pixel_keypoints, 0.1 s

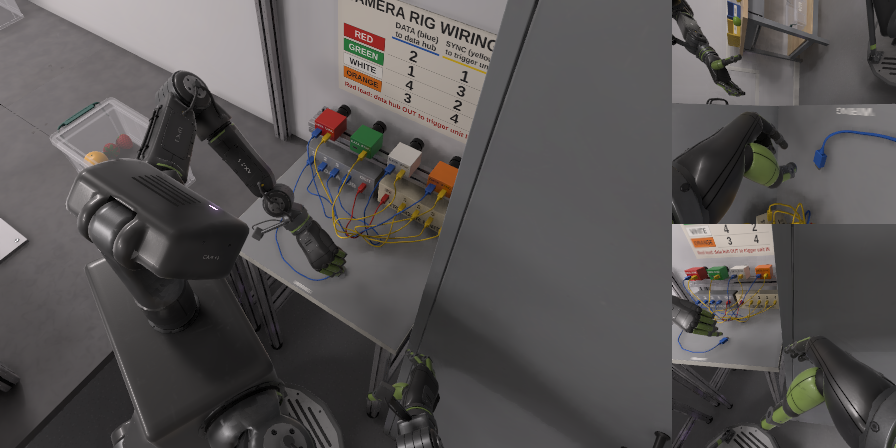R 111 300 953, -43 10 90, 71 -57 41, 96, tips 15 -12 123, 21 106 124, 4 106 125, -13 107 122, -28 104 102. L 5 98 1180, 60 32 73, -27 -78 56, 13, tips 15 -27 124, 15 -66 125, 7 -44 74, -10 -40 66, -21 -39 59. Base. Camera 1085, -1 -58 -81

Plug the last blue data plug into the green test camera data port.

R591742500 L469539499498547503503566500t500500500i499500500m500500500r500500500l500500500 B500500500
